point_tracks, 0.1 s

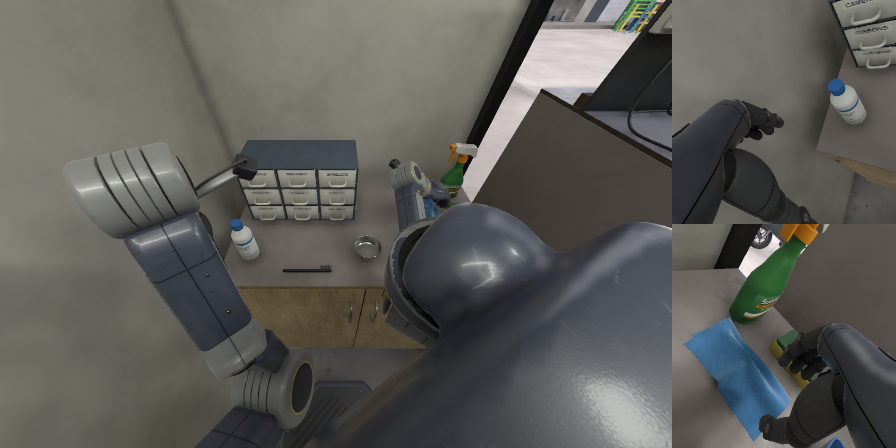R 323 -68 788, 19 56 81, 90 -42 8, 55, tips 15 13 124, 21 83 126, 4 83 125, -12 83 121, -27 83 109. L -235 41 406, 0 67 74, 71 53 -47, 96, tips 15 12 123, 21 -106 124, 4 -106 125, -13 -107 122, -28 -104 102. Head -45 48. Camera 612, 0 -67 -75
0: (432.5, 179.3, 0.691)
1: (417.5, 208.2, 0.784)
2: (436.1, 199.4, 0.791)
3: (0.015, 0.013, 0.124)
4: (0.021, 0.083, 0.126)
5: (0.004, 0.083, 0.125)
6: (-0.012, 0.083, 0.121)
7: (-0.027, 0.083, 0.109)
10: (168.9, 195.6, 0.317)
11: (220.3, 265.6, 0.379)
12: (192.5, 228.7, 0.433)
13: (0.015, 0.012, 0.123)
14: (0.021, -0.106, 0.124)
15: (0.004, -0.106, 0.125)
16: (-0.013, -0.107, 0.122)
17: (-0.028, -0.104, 0.102)
head: (-0.784, 0.839)

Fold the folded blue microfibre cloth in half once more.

0: (430.2, 183.9, 0.704)
1: (417.9, 211.0, 0.801)
2: (436.6, 204.1, 0.797)
3: (0.015, 0.014, 0.124)
4: (0.021, 0.081, 0.126)
5: (0.004, 0.080, 0.125)
6: (-0.012, 0.081, 0.121)
10: (168.8, 195.7, 0.317)
11: (220.2, 265.7, 0.379)
12: (192.4, 228.7, 0.433)
